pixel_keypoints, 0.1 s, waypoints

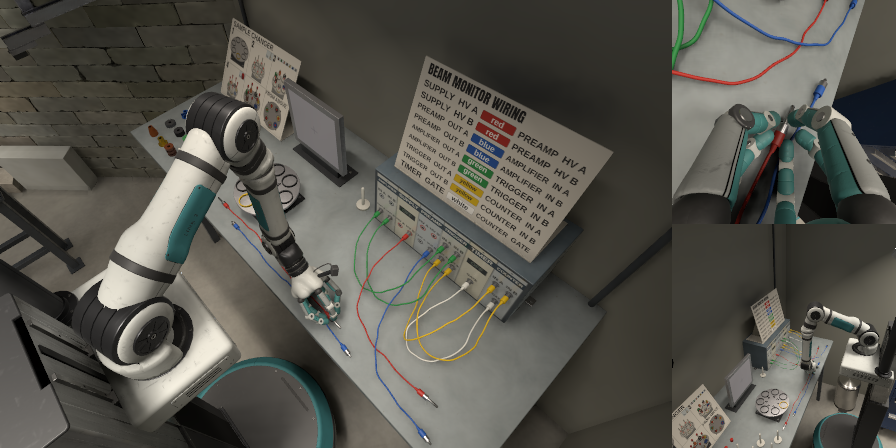R -18 246 1096, 52 82 24, -84 54 -4, 25, tips 0 -20 146, 19 -6 147, 13 17 146, -9 17 146, -18 -7 146. Base. Camera 1064, -7 -56 -82

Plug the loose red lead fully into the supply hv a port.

R470581502498628501488638501t500504498i493502496m496495497r500494498l505503497 B500500500
